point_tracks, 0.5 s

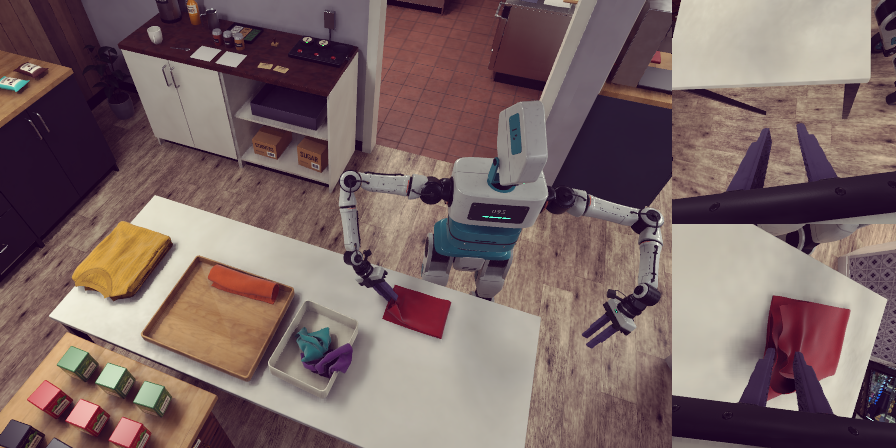R 230 304 1935, 63 66 41, 68 -22 -70, 28. L 923 422 1698, -47 71 52, 12 -53 84, 38. Base. Camera 1721, -1 -64 -77
0: (373.1, 278.4, 1.886)
1: (386.0, 296.7, 1.951)
2: (394.8, 295.4, 1.918)
10: (613.6, 318.6, 1.635)
11: (585.3, 332.7, 1.722)
12: (590.6, 344.5, 1.673)
base: (0.000, 0.000, 0.000)

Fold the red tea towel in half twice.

0: (362.6, 273.8, 1.887)
1: (374.9, 292.2, 1.955)
2: (383.7, 291.1, 1.923)
10: (613.6, 318.7, 1.635)
11: (585.3, 332.8, 1.722)
12: (590.6, 344.6, 1.673)
